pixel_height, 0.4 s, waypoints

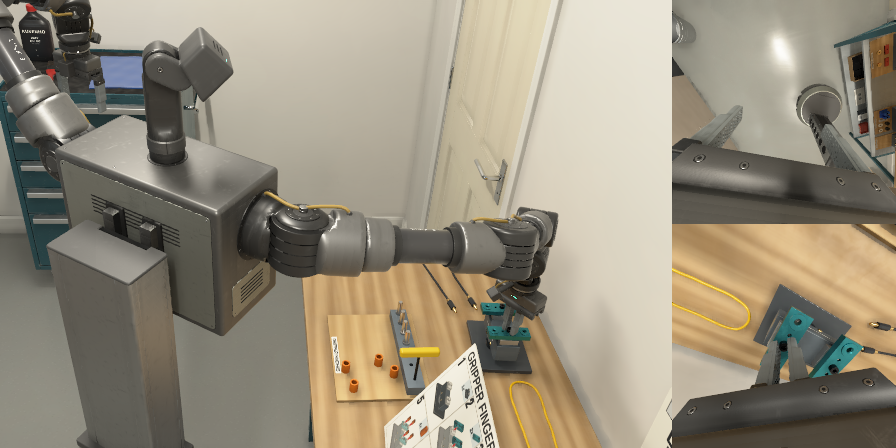R 480 1088 1180, 0 100 0, -67 0 74, 12. L -575 756 1560, 0 100 0, 87 0 -48, 110. Base. Camera 1201, 4 57 82, 100 -6 0

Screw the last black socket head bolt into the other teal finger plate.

R509326112500611500488 L082100445500500500500 B500500500
